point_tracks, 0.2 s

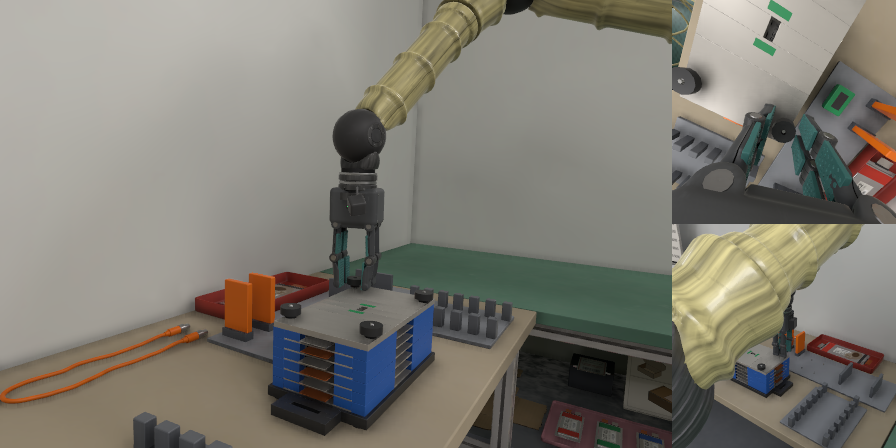R 33 86 766, -2 99 13, -94 -6 34, 34. Base. Camera 1130, 3 -99 -13
0: (356.3, 203.0, 0.751)
1: (369.7, 275.5, 0.757)
2: (339.2, 272.2, 0.775)
base: (0.000, 0.000, 0.000)

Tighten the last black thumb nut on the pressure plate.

0: (359.9, 202.3, 0.759)
1: (373.1, 273.9, 0.765)
2: (342.9, 270.7, 0.783)
